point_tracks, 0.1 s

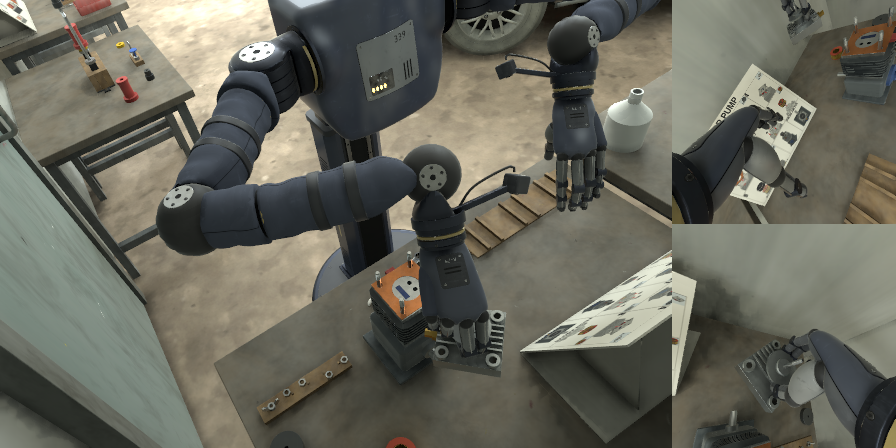R 173 142 675, 17 66 73, 12 72 -68, 32, tips 15 21 124, 23 73 125, 6 64 123, -10 43 56, -22 42 51. L 377 -77 858, 16 66 74, 6 -75 66, 96, tips 15 14 122, 21 -109 123, 4 -109 124, -13 -109 121, -28 -107 100. Base. Camera 894, -16 -66 -74
0: (465.9, 276.1, 0.588)
1: (458.1, 312.1, 0.693)
2: (469.6, 345.6, 0.658)
3: (0.015, 0.021, 0.124)
4: (0.023, 0.073, 0.125)
5: (0.006, 0.064, 0.123)
6: (-0.010, 0.043, 0.056)
7: (-0.022, 0.042, 0.051)
10: (569.2, 121.1, 0.769)
11: (548.5, 155.3, 0.896)
12: (564.2, 202.4, 0.820)
13: (0.015, 0.014, 0.122)
14: (0.021, -0.109, 0.123)
15: (0.004, -0.109, 0.124)
16: (-0.013, -0.109, 0.121)
17: (-0.028, -0.107, 0.100)
base: (0.000, 0.000, 0.000)

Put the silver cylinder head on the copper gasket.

0: (451.4, 258.3, 0.603)
1: (448.2, 300.0, 0.704)
2: (452.2, 323.3, 0.679)
3: (0.018, 0.047, 0.116)
4: (0.021, 0.055, 0.120)
5: (0.007, 0.064, 0.125)
6: (-0.011, 0.043, 0.055)
10: (568.8, 120.9, 0.770)
11: (548.2, 155.0, 0.896)
12: (563.9, 202.1, 0.820)
13: (0.015, 0.015, 0.122)
14: (0.021, -0.108, 0.123)
16: (-0.013, -0.110, 0.121)
17: (-0.028, -0.107, 0.099)
